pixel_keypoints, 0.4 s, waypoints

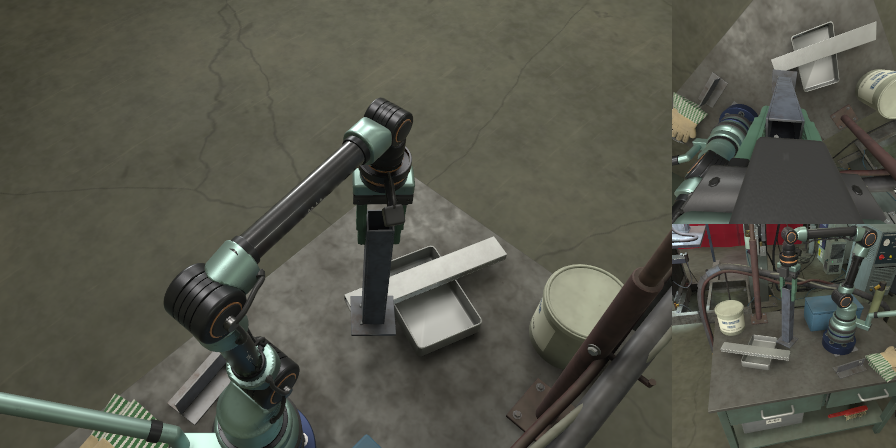R 65 18 920, 1 60 80, 100 -1 0, 40. Camera 1093, -2 -60 -80

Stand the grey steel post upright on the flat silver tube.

R600373550585456544596451548
